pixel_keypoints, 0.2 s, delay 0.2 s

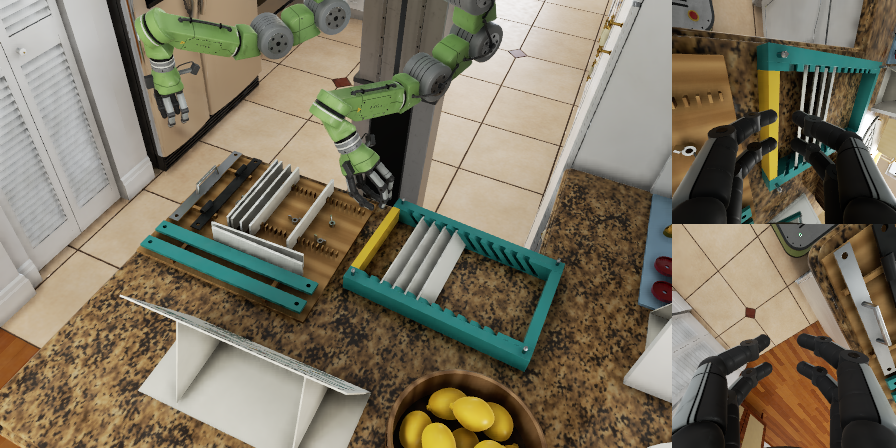R -438 -291 1534, -3 69 72, 53 62 -58, 29, tips 18 -23 147, 18 23 147, -18 23 147, -18 -22 146. L 103 -58 1369, 46 79 41, 75 -9 -66, 15, tips 18 16 146, 18 -15 147, -18 -16 147, -18 16 147. Base. Camera 1053, 3 -69 -72

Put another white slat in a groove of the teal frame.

R330280500i500500500m500500500r500500500 L495380501511442523496439519t500500500i500500500r500500500 B500500500
